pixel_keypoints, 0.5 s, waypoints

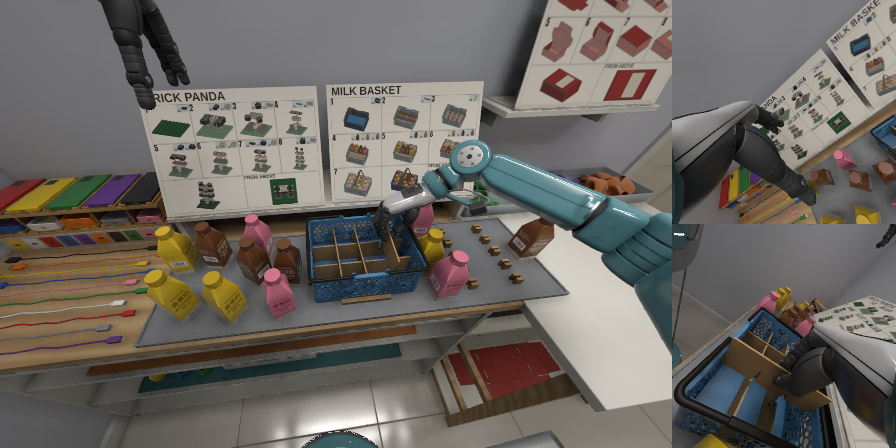R 121 28 526, -18 77 61, -98 -12 -14, 0, tips 13 40 123, 18 51 124, 7 53 125. L -225 -182 294, 0 72 69, 18 68 -71, 96, tips 15 12 123, 21 -106 124, 4 -106 125. Camera 514, 0 -72 -69

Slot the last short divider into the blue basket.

R567459513554522514544520513t504524489i502484492m498489494 L261107500
